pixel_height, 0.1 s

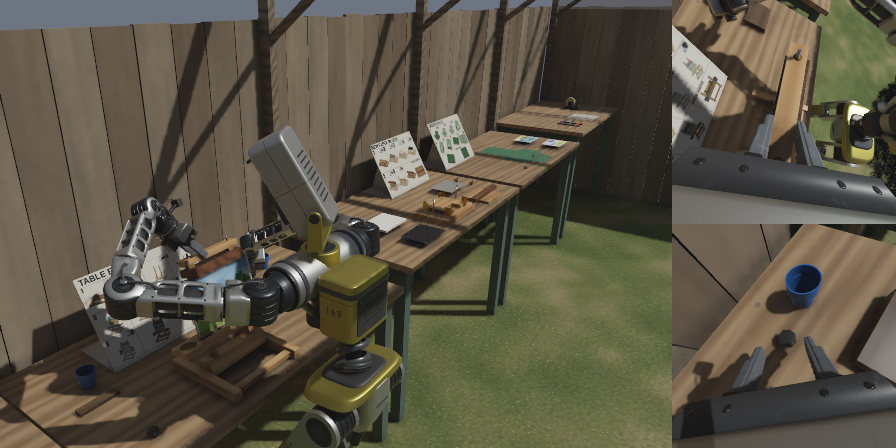R -339 978 1949, -10 76 64, 99 0 16, 55. L -396 674 1435, 50 78 39, 79 -22 -57, 29. Base. Camera 1036, 0 38 93, 100 0 0

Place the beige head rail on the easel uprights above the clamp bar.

R250266058 L198252361500500500521 B500500500
